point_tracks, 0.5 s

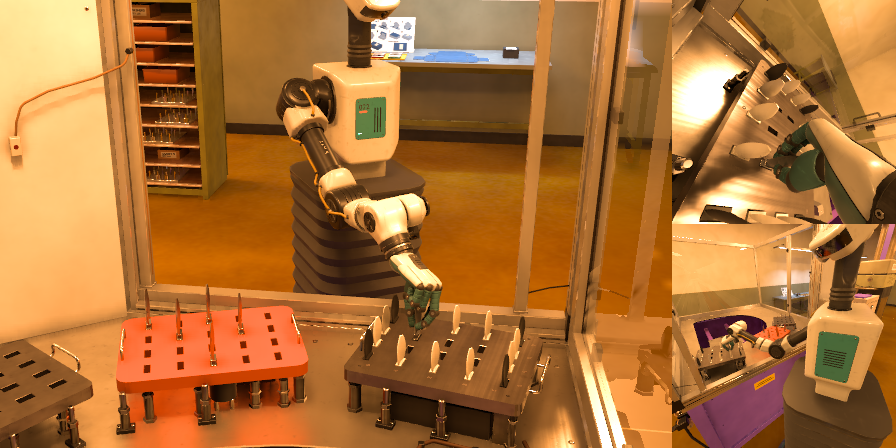R 164 197 1620, -14 99 8, 81 16 -56, 2, tips 15 37 124, 23 53 125, 6 55 125, -10 43 56, -22 42 51. Base. Camera 879, 0 -94 -35
0: (425.7, 262.4, 1.610)
1: (411.8, 319.9, 1.626)
2: (421.2, 322.4, 1.613)
3: (0.015, 0.037, 0.124)
4: (0.023, 0.053, 0.125)
5: (0.006, 0.055, 0.125)
6: (-0.010, 0.043, 0.056)
7: (-0.022, 0.042, 0.051)
base: (0.000, 0.000, 0.000)

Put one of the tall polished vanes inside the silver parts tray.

0: (427.2, 257.2, 1.604)
1: (411.2, 314.4, 1.623)
2: (424.8, 317.9, 1.605)
3: (0.015, 0.031, 0.124)
4: (0.024, 0.059, 0.125)
5: (0.007, 0.061, 0.125)
7: (-0.021, 0.042, 0.051)
